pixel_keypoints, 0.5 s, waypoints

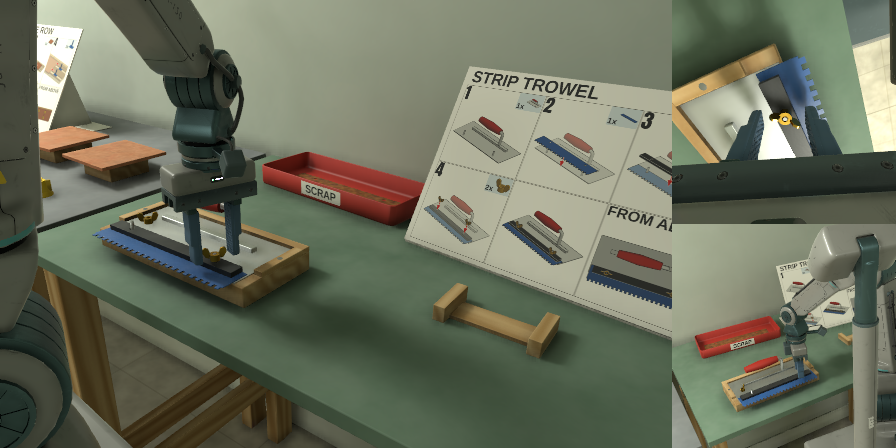R -162 34 759, -2 92 40, -81 23 -55, 42. Base. Camera 396, 1 -92 -40

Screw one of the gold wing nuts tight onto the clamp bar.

R372408499389533485369539513 B500500500
